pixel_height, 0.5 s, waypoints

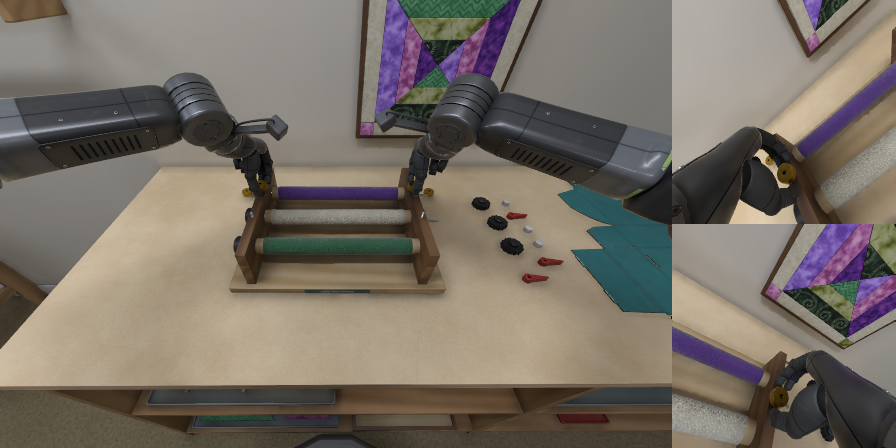R 175 330 457, -1 100 0, 19 0 98, 33, tips 15 23 124, 24 71 126, 7 71 125, -10 40 65, -22 39 58. L -164 330 457, -1 100 0, -9 0 -100, 33, tips 15 -23 124, 24 -71 125, 6 -71 126, -10 -40 65, -21 -39 59. Base. Head 0 36. Camera 463, 0 70 71, 100 0 0

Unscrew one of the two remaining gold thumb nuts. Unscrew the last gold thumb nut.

R414183132499603500500t500500500i500500500m500500500r500500501l500500501 L260183133499603499499t500500500i500501500m500500500r500500501l500500500 B500500500
